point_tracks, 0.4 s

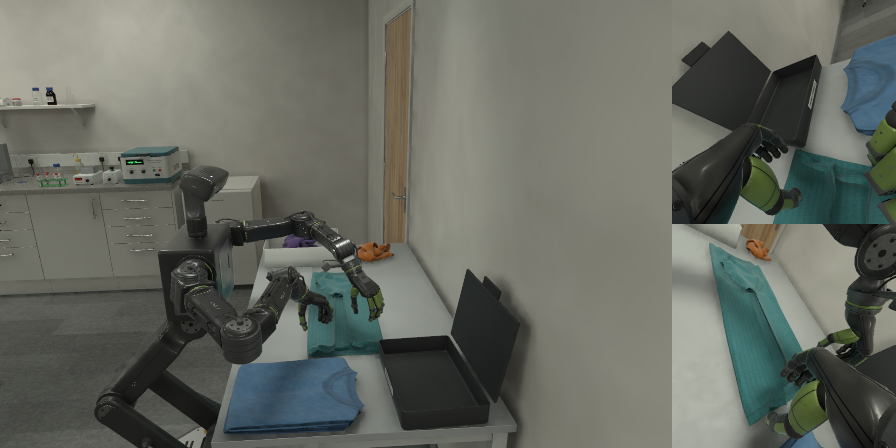R -73 318 1479, 4 95 31, 72 -25 65, 52, tips 15 13 124, 21 80 125, 4 81 125, -12 81 122, -28 83 109. L 92 295 1506, 1 96 29, -73 -19 66, 53, tips 15 -13 124, 21 -81 126, 4 -81 125, -13 -81 122, -28 -83 109. Base. Camera 852, -2 -95 -30
0: (310.0, 287.8, 1.441)
1: (303.8, 325.9, 1.455)
2: (320.5, 317.1, 1.503)
3: (0.015, 0.013, 0.124)
4: (0.021, 0.080, 0.125)
5: (0.004, 0.081, 0.125)
6: (-0.012, 0.081, 0.122)
7: (-0.028, 0.083, 0.109)
10: (363.0, 279.3, 1.471)
11: (354.6, 309.3, 1.530)
12: (371.5, 316.4, 1.482)
13: (0.015, -0.013, 0.124)
14: (0.021, -0.081, 0.126)
15: (0.004, -0.081, 0.125)
16: (-0.013, -0.081, 0.122)
17: (-0.028, -0.083, 0.109)
base: (0.000, 0.000, 0.000)

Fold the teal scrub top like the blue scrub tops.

0: (308.3, 286.4, 1.441)
1: (300.9, 323.4, 1.463)
2: (321.1, 316.9, 1.494)
4: (0.021, 0.081, 0.125)
6: (-0.013, 0.081, 0.121)
7: (-0.028, 0.082, 0.109)
10: (367.9, 277.0, 1.471)
11: (357.7, 308.4, 1.522)
12: (378.2, 312.8, 1.491)
14: (0.021, -0.081, 0.125)
16: (-0.013, -0.080, 0.122)
